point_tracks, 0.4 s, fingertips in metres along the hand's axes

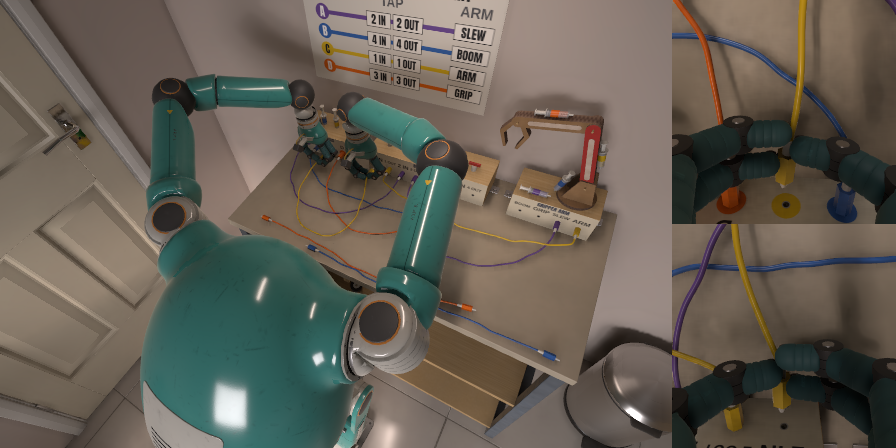R 88 -134 1084, 21 60 77, -84 -29 46, 0, tips 0 -10 130, 12 3 130, -12 8 132. L -46 -187 1148, 19 59 78, -83 -33 45, 2, tips 0 12 130, 12 -4 129, -12 -10 131. Base. Camera 826, -12 -60 -79
0: (359.1, 143.7, 0.992)
1: (369.0, 176.7, 1.080)
2: (362.8, 175.1, 1.089)
3 thumb: (0.000, -0.010, 0.130)
4 index: (0.012, 0.003, 0.130)
5 middle: (-0.012, 0.008, 0.132)
10: (310.3, 129.2, 1.054)
11: (316.9, 159.7, 1.153)
12: (322.8, 161.5, 1.143)
13 thumb: (0.000, 0.012, 0.130)
14 index: (0.012, -0.004, 0.129)
15 middle: (-0.012, -0.010, 0.131)
base: (0.000, 0.000, 0.000)

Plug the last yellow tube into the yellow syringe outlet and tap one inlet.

0: (361.4, 143.1, 1.001)
1: (371.6, 175.4, 1.090)
2: (365.3, 173.9, 1.099)
3 thumb: (0.000, 0.008, 0.116)
4 index: (0.012, -0.010, 0.121)
5 middle: (-0.012, -0.009, 0.120)
10: (312.2, 128.9, 1.062)
11: (319.8, 158.3, 1.162)
12: (325.3, 159.8, 1.153)
13 thumb: (0.000, 0.003, 0.125)
14 index: (0.012, 0.000, 0.127)
15 middle: (-0.012, -0.001, 0.126)
